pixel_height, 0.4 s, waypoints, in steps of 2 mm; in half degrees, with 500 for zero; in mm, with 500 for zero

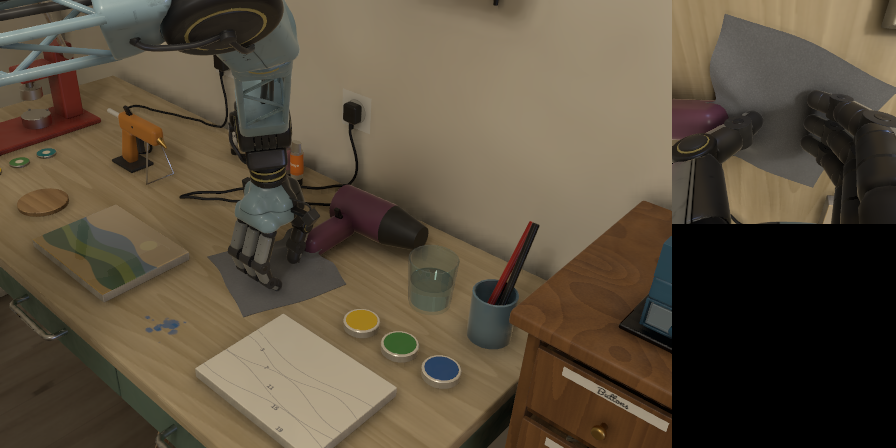R -88 758 1066, 6 100 6, -68 8 -73, 47, tips 0 -37 176, 30 34 178, 0 34 178, -30 33 178. Camera 1534, 1 53 85, 100 -2 0

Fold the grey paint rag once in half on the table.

R271268385501500499501t500500500i500501500m500501501r500502500
